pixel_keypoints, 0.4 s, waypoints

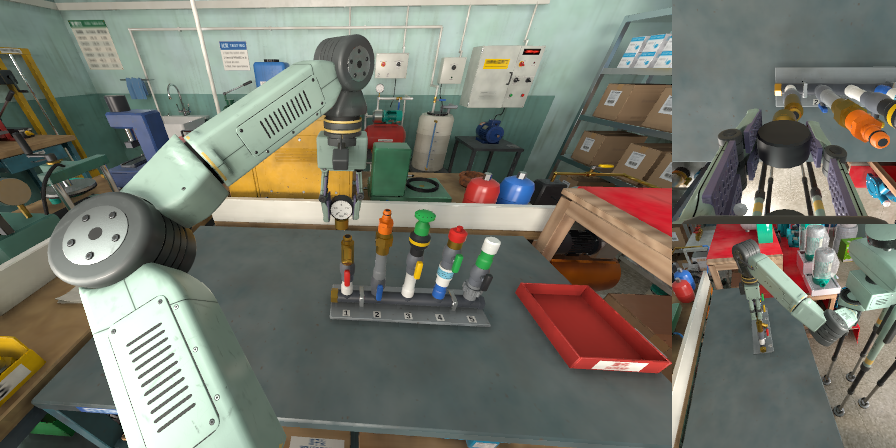R 11 -29 493, 0 84 54, 100 3 -5, 45. Base. Camera 517, 0 -84 -54

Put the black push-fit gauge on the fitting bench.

R435407611432486592455485604 B500500500
